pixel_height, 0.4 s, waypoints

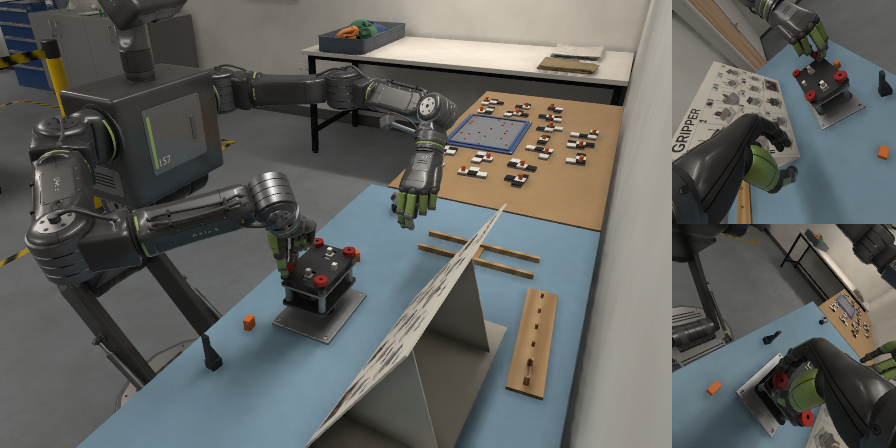R -102 537 786, 0 100 0, 15 0 99, 17, tips 15 30 124, 24 62 126, 6 62 126, -10 43 56, -22 42 51. L 146 511 915, 0 100 0, 40 0 92, 29, tips 15 -25 124, 23 -69 125, 7 -70 126, -10 -40 66, -22 -39 60. Base. Camera 673, -1 50 87, 100 2 0

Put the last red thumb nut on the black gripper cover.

R286266132500500500486t501512497i498494498m500494498r500500500l501499501 L410217161500500500499t500500500i500500500m500499500r500500499l500500500 B500500500
